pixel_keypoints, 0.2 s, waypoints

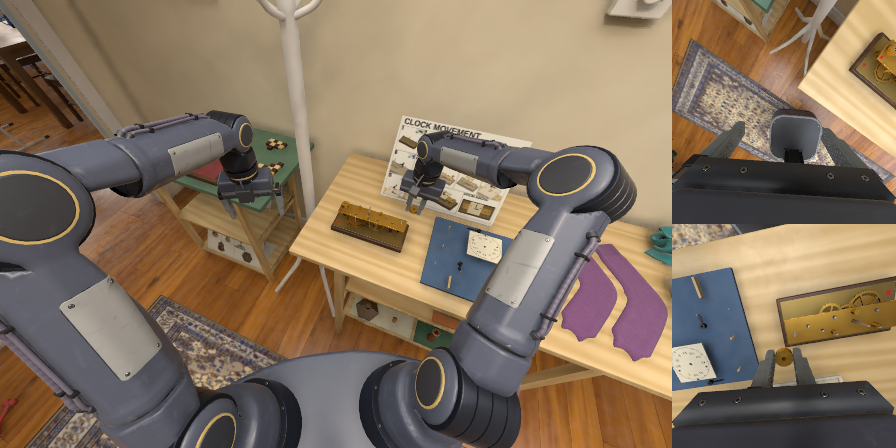R 243 -48 787, 0 62 78, -88 -37 30, 25. L -200 -32 646, 0 62 78, 99 -9 7, 110. Base. Camera 735, 0 -62 -78

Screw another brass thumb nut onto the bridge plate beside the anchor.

R579438519574481524567480510 L408426499447477499395483500 B500500500
